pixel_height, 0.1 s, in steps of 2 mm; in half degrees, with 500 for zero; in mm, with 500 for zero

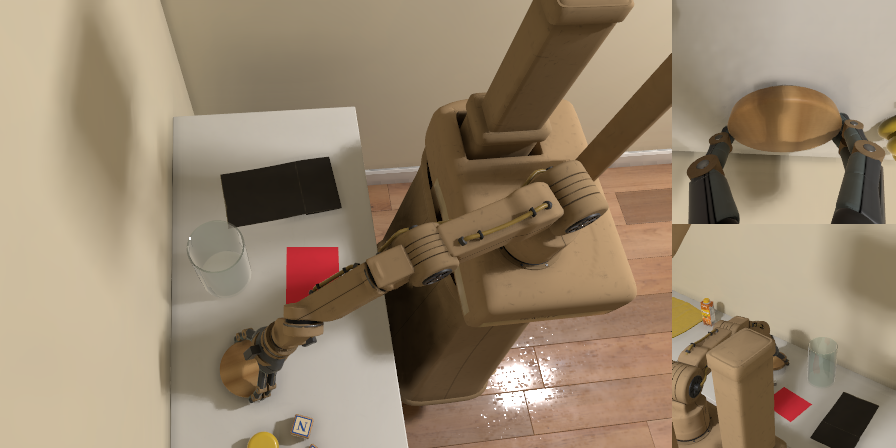R -97 1015 166, -43 88 -17, 37 0 -93, 97, tips 0 -55 123, 10 56 124, -10 55 123. Camera 1835, 6 91 41, 100 -6 0

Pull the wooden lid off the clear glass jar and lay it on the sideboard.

R248366410500500500486t500520502i500484503m500482502
